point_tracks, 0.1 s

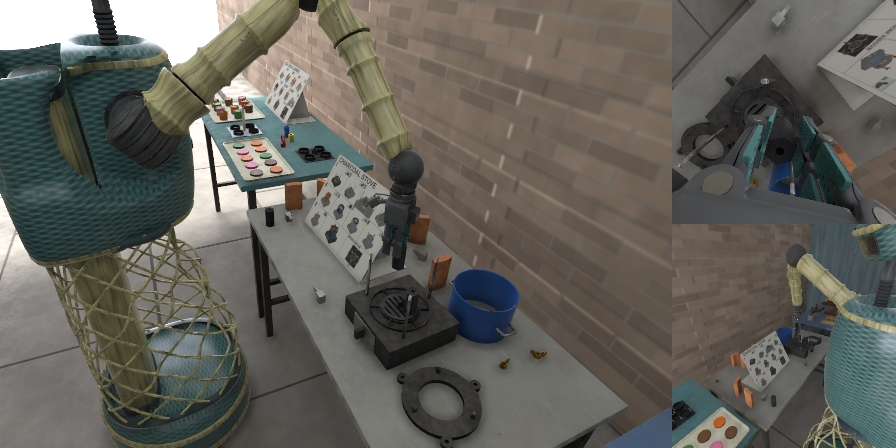R 160 59 1122, -4 84 54, 52 -44 73, 31. Base. Camera 892, 3 -84 -54
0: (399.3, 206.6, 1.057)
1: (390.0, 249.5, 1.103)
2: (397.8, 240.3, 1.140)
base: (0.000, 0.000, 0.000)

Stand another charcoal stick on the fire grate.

0: (404.6, 218.1, 1.048)
1: (395.8, 259.6, 1.099)
2: (401.9, 252.4, 1.127)
